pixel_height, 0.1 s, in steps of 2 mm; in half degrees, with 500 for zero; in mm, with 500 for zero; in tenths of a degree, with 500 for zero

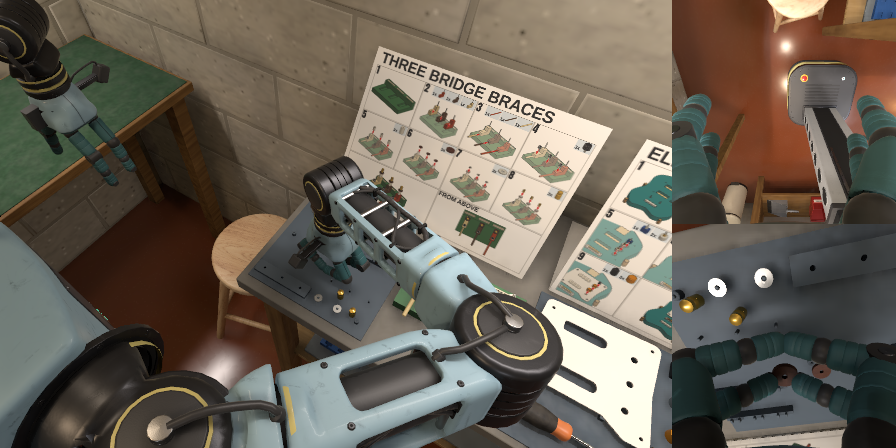R 8 662 387, 0 100 0, -75 0 67, 0, tips 19 -5 108, 19 6 108, -19 13 108, -19 -12 109. L -393 506 500, 0 100 0, 86 0 -52, 112, tips 19 66 131, 19 -66 131, -19 -66 131, -19 66 131. Base. Camera 1553, 2 81 59, 100 -2 0

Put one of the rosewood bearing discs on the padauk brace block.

R369266463499500500500t500503498i500494496m500493496r500507496 L091155523500500500500 B500500500
